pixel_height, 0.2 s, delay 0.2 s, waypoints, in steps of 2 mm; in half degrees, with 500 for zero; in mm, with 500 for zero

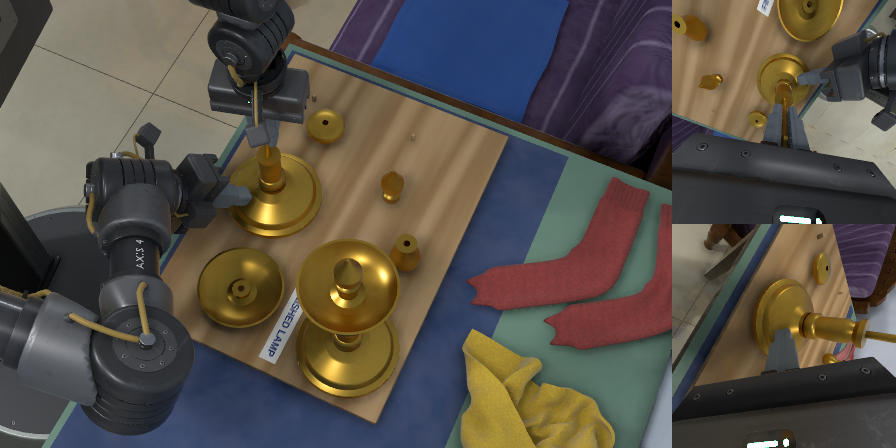R -141 1154 617, 64 69 34, 61 -72 32, 0. L -97 1027 637, 0 100 -1, -98 0 18, 8. Camera 1983, -1 90 45, 100 1 0

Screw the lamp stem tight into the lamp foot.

R239197412498499502500 L265134478502568500492
